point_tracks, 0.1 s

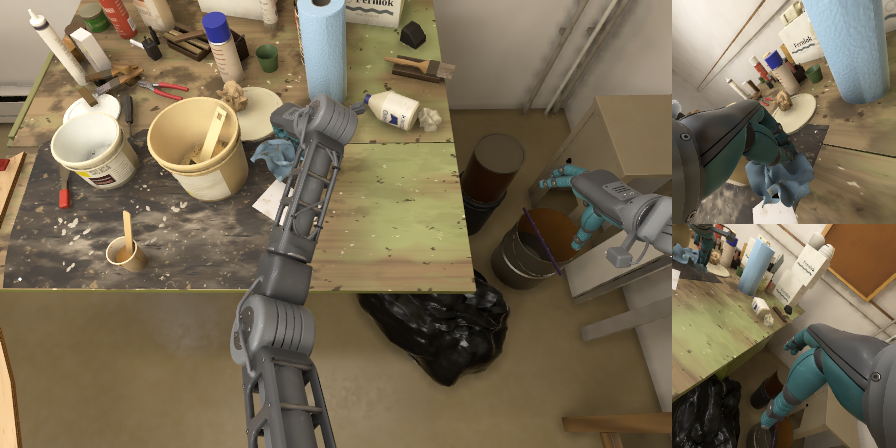R 394 -21 689, -1 30 95, -26 -92 29, 96, tips 15 -12 123, 23 106 124, 6 106 125, -10 40 68. L -91 -186 874, -9 35 93, 70 69 -19, 0, tips 14 -40 125, 24 -50 126, 5 -51 126, -10 -43 56. Base. Camera 1587, -4 -46 -89
0: (608.3, 184.1, 0.574)
1: (576.6, 242.5, 0.672)
2: (548.5, 181.3, 0.706)
3: (0.015, -0.012, 0.123)
4: (0.023, 0.106, 0.124)
5: (0.006, 0.106, 0.125)
6: (-0.010, 0.040, 0.068)
10: (293.4, 104.6, 0.762)
11: (296.8, 141.6, 0.873)
12: (290.7, 135.7, 0.876)
13: (0.014, -0.040, 0.125)
14: (0.024, -0.050, 0.126)
15: (0.005, -0.051, 0.126)
16: (-0.010, -0.043, 0.056)
base: (0.000, 0.000, 0.000)

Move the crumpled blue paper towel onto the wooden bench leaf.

0: (608.3, 184.0, 0.574)
1: (574.7, 238.1, 0.675)
2: (550.4, 185.3, 0.703)
3: (0.015, 0.000, 0.124)
4: (0.024, 0.091, 0.125)
5: (0.006, 0.094, 0.125)
6: (-0.010, 0.040, 0.066)
10: (297.9, 106.6, 0.758)
11: (300.9, 143.4, 0.869)
12: (294.8, 137.3, 0.873)
13: (0.017, -0.058, 0.118)
14: (0.021, -0.041, 0.122)
15: (0.005, -0.043, 0.122)
